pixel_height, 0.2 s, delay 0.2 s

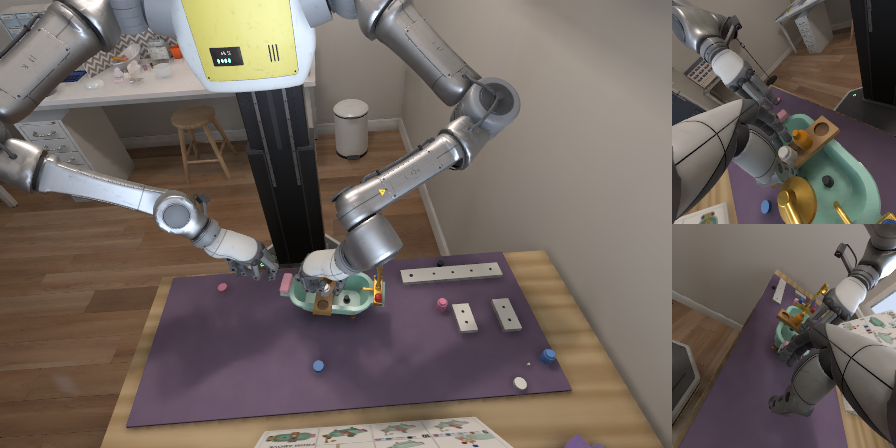R -229 659 488, 0 100 1, 99 0 -14, 57, tips 13 14 134, 26 87 136, 7 87 135, -11 44 71. L -59 657 438, -2 100 0, 96 2 -28, 36, tips 14 -25 134, 26 -76 136, 6 -77 136, -11 -44 71. Base. Camera 780, -4 72 69, 100 5 0

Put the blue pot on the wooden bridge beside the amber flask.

R253271121t500500500i500500500r500500499 L324283135500500500501t500500500i500501500m500501500r500500500 B500500500
